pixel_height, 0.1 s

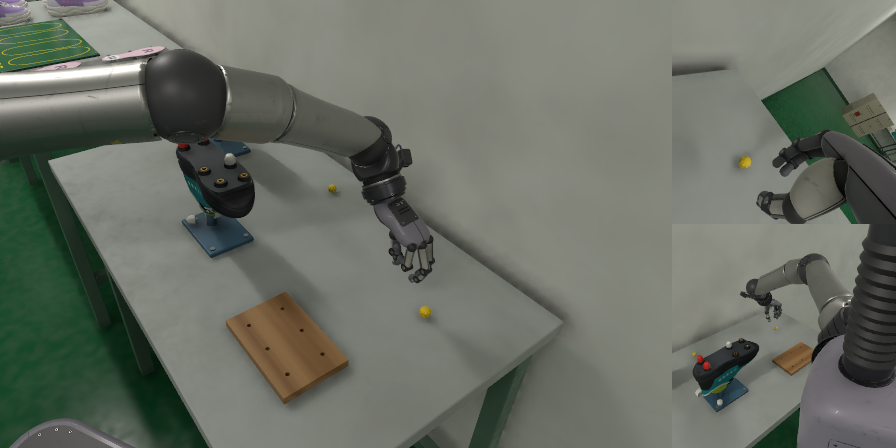R 118 527 588, -2 100 0, 64 1 -77, 27, tips 13 19 104, 20 59 105, 5 59 105, -9 34 55. Base. Camera 619, 1 61 80, 100 -2 0

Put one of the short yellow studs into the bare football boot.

R423285063500470499501t500500500i500500500m500500500r500500500 B500500500
